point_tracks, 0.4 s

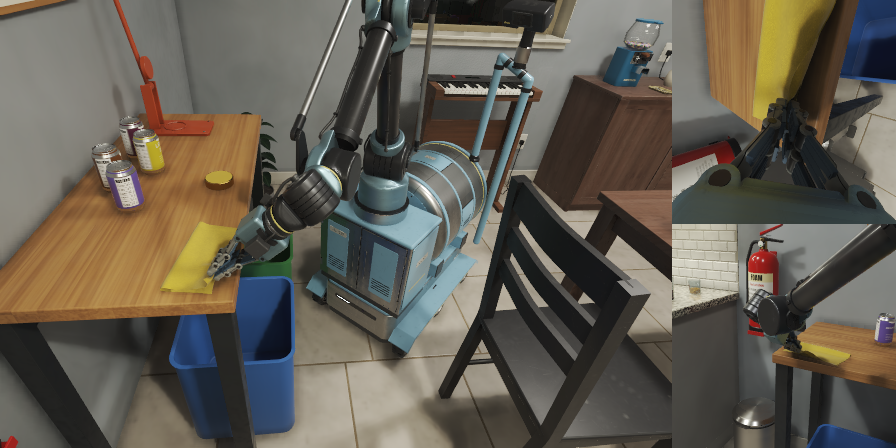R -234 84 772, -76 52 40, 65 64 40, 4. Camera 1373, 5 -81 -58
0: (259.7, 234.6, 0.724)
1: (215.1, 261.0, 0.767)
2: (224.2, 268.0, 0.777)

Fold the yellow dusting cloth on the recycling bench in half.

0: (258.4, 232.1, 0.721)
1: (211.0, 256.7, 0.762)
2: (225.4, 267.8, 0.777)
